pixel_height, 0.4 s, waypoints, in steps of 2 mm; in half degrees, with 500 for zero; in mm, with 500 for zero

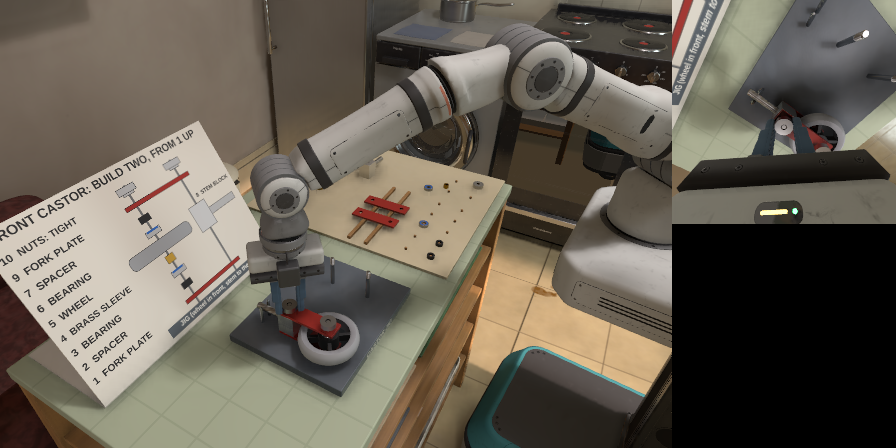R -79 573 566, 0 100 0, 98 0 21, 25. Camera 1453, 0 59 81, 100 1 0

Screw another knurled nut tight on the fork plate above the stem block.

R288302440500534500489
